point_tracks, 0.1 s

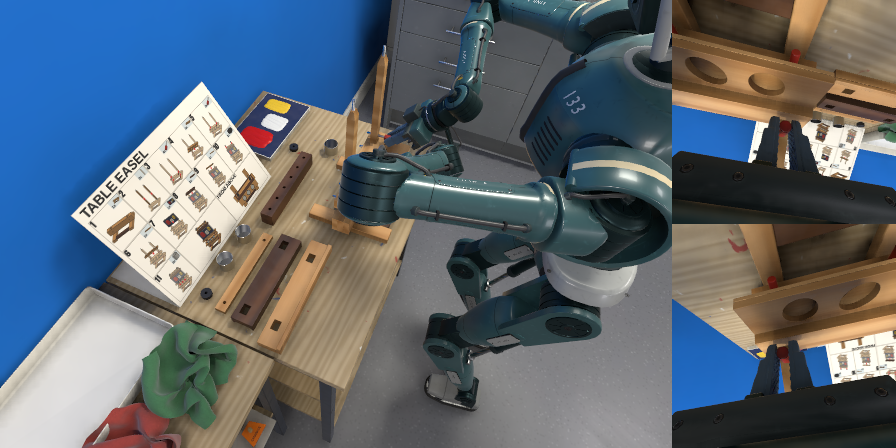R 136 -209 1086, -64 21 74, -38 75 -54, 13. L 67 -74 989, -66 19 73, -38 75 -54, 13. Base. Camera 921, 1 -57 -82
0: (429.4, 119.0, 0.997)
1: (392.6, 133.4, 1.095)
2: (388.4, 142.1, 1.077)
10: (407.0, 175.4, 0.902)
11: (362.6, 195.1, 0.980)
12: (367.6, 184.7, 0.998)
base: (0.000, 0.000, 0.000)

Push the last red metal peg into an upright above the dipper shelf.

0: (427.2, 118.1, 0.998)
1: (389.7, 134.1, 1.092)
2: (387.1, 139.4, 1.081)
10: (404.4, 174.6, 0.903)
11: (361.3, 192.3, 0.985)
12: (364.4, 186.0, 0.996)
